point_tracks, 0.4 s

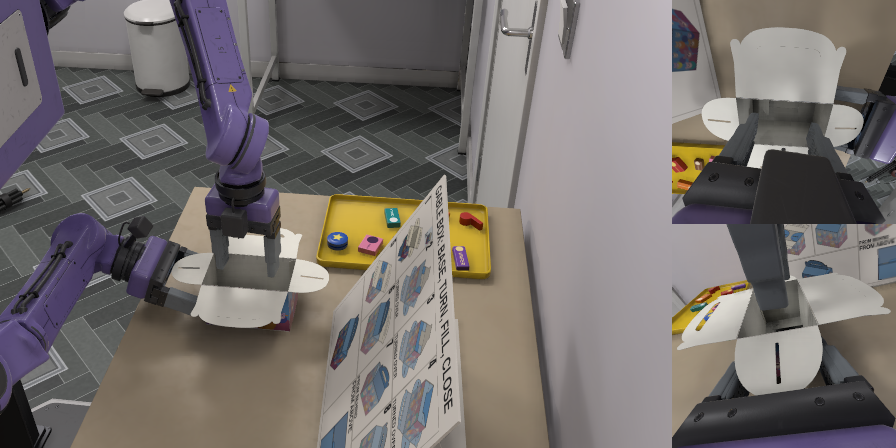R -189 103 1213, 93 35 11, -12 58 -80, 77. L -131 56 1162, 0 81 59, -97 -14 19, 68. Base. Camera 837, 0 -81 -59
0: (138.5, 263.0, 1.199)
1: (220.4, 269.5, 1.252)
2: (205.1, 310.6, 1.174)
10: (240.8, 193.6, 1.091)
11: (218.7, 256.2, 1.171)
12: (275.1, 265.0, 1.154)
base: (0.000, 0.000, 0.000)

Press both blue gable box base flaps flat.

0: (138.6, 263.0, 1.199)
1: (220.3, 269.9, 1.251)
2: (205.4, 310.1, 1.175)
10: (242.8, 219.1, 1.117)
11: (219.9, 280.7, 1.193)
12: (276.9, 285.5, 1.184)
